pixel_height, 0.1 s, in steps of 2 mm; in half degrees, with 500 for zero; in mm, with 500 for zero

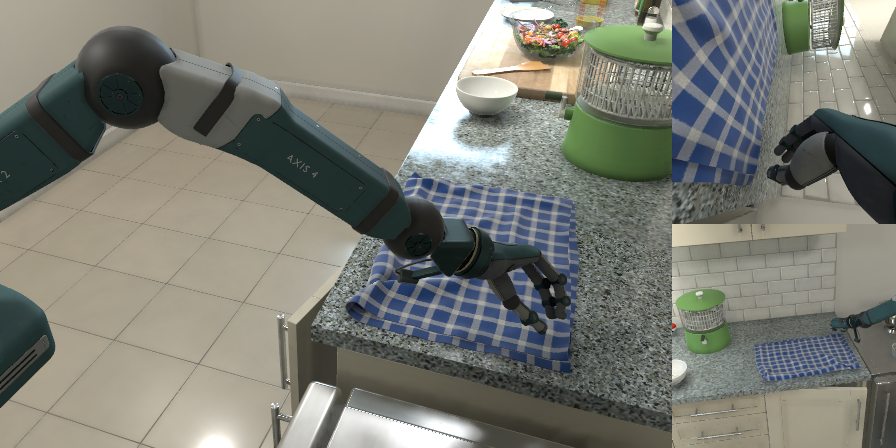R 283 553 622, 55 73 -40, 72 -17 67, 16, tips 15 31 125, 21 62 125, 4 62 125. Camera 1523, 0 55 84, 100 -1 0

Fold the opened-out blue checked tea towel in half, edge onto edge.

R545335474496499497500t500500500i500500500m500500500
